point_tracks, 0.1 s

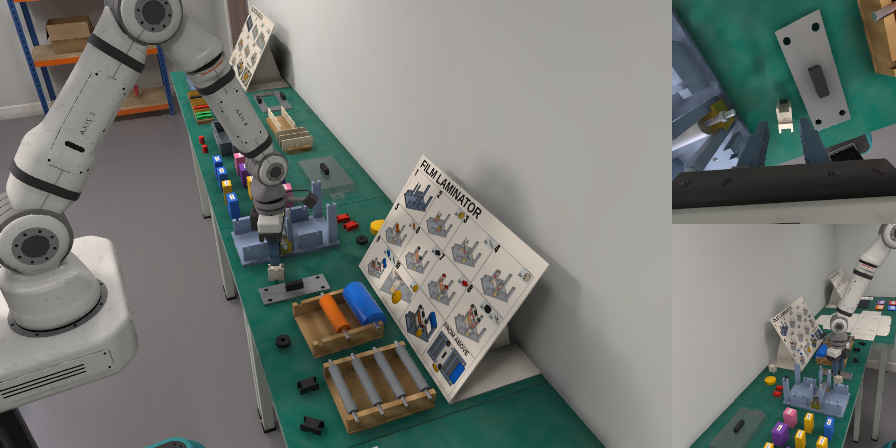R -135 68 1223, 2 84 55, 1 55 -84, 34. Base. Camera 789, -3 -84 -55
0: (270.0, 207.8, 1.158)
1: (275.6, 246.5, 1.246)
2: (273.6, 260.9, 1.201)
base: (0.000, 0.000, 0.000)

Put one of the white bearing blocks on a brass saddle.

0: (270.3, 214.5, 1.166)
1: (275.7, 252.4, 1.254)
2: (273.9, 267.0, 1.209)
